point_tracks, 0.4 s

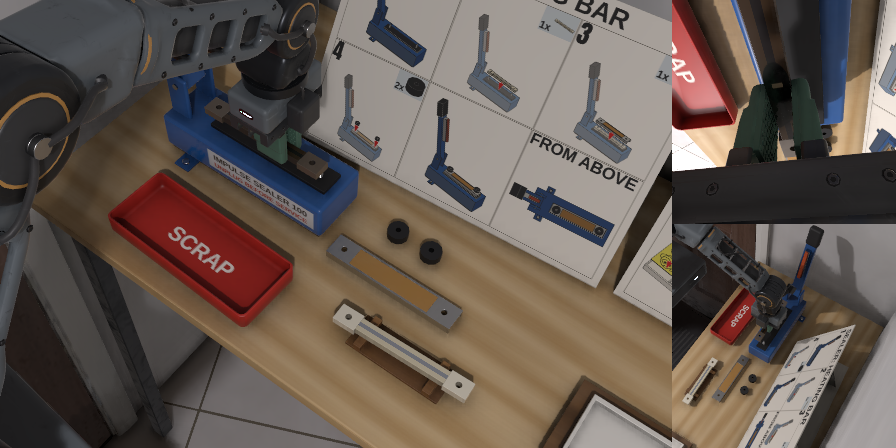R -65 -95 937, -2 57 82, 60 -65 47, 15. Camera 815, 2 -58 -81
0: (273.4, 63.5, 0.839)
1: (268.4, 149.6, 0.929)
2: (287.6, 131.2, 0.945)

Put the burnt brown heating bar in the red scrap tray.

0: (227.0, 122.3, 0.822)
1: (227.4, 202.2, 0.914)
2: (244.8, 186.3, 0.927)
